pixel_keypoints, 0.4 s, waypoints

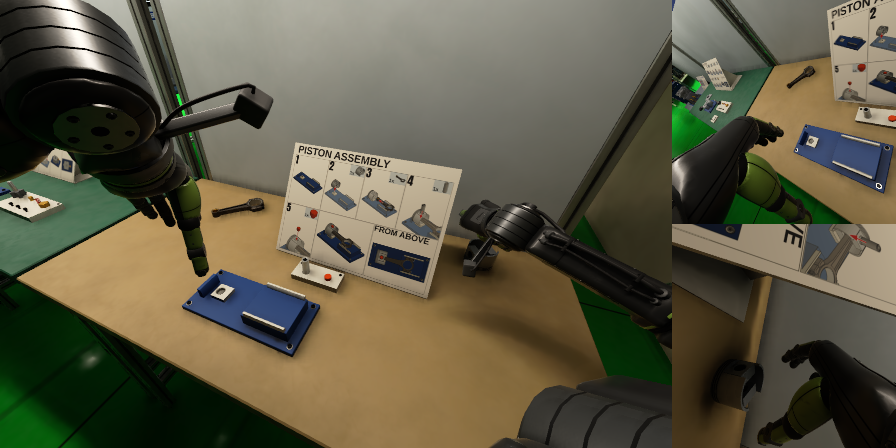R 370 26 656, 66 33 68, -47 -53 71, 92, tips 15 -6 124, 24 100 125, 6 101 125, -10 40 66, -21 39 60. L -185 18 350, 0 81 58, 48 51 -71, 96, tips 15 12 123, 21 -106 124, 4 -106 125, -13 -107 122, -28 -104 102. Base. Head -29 36. Camera 508, 0 -81 -59

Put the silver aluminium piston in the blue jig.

R631491507665532512629498502t500500500i500499500m500500500r500500500l500500500 L324386498364560499355487499 B500500500
